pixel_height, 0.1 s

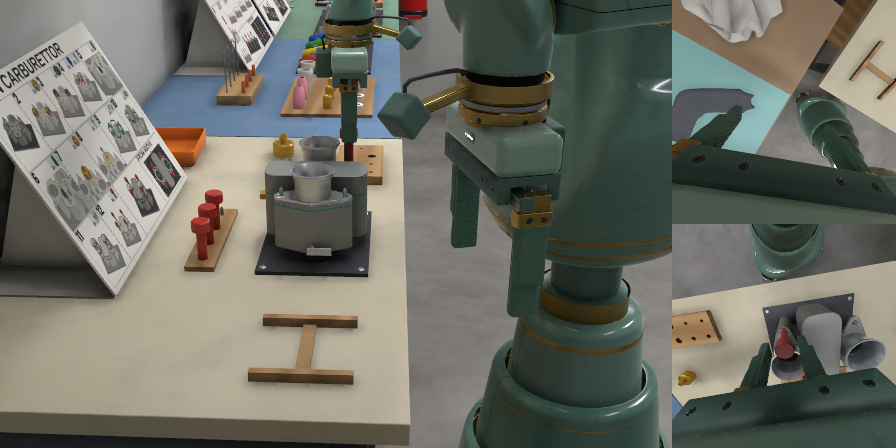R 16 377 1193, 0 100 0, 1 0 -100, 36. L 120 307 620, 0 100 0, -22 0 98, 110. Base. Camera 529, 0 40 92, 100 1 0

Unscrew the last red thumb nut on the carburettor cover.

R348128151500552500500 L490263222
